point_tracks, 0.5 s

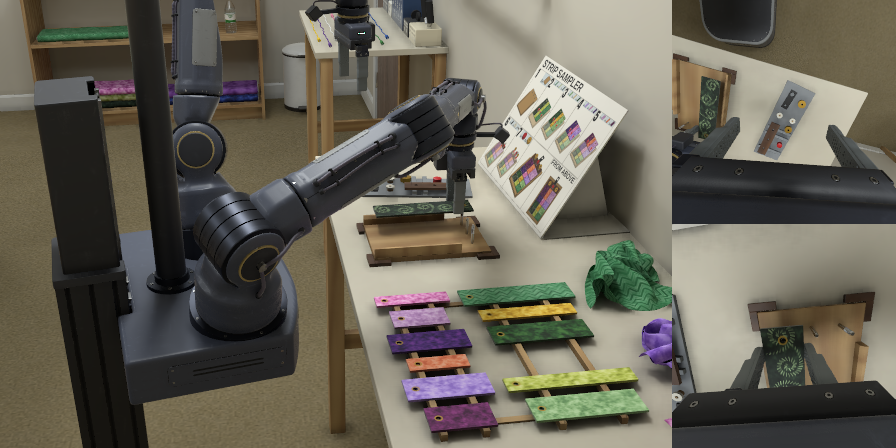R 243 -45 1738, 1 90 44, 11 43 -90, 50. L 36 -311 1809, 1 90 43, -30 -41 86, 110. Base. Camera 1629, -1 -90 -43
0: (456.8, 145.7, 1.686)
1: (450.0, 194.0, 1.769)
2: (458.1, 208.0, 1.707)
10: (351.6, 20.0, 1.758)
11: (342.5, 69.0, 1.866)
12: (361.6, 84.9, 1.753)
base: (0.000, 0.000, 0.000)

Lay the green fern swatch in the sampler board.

0: (455.7, 162.3, 1.702)
1: (449.3, 210.1, 1.783)
2: (456.8, 223.4, 1.724)
10: (351.8, 20.1, 1.758)
11: (342.7, 69.0, 1.866)
12: (361.9, 84.9, 1.754)
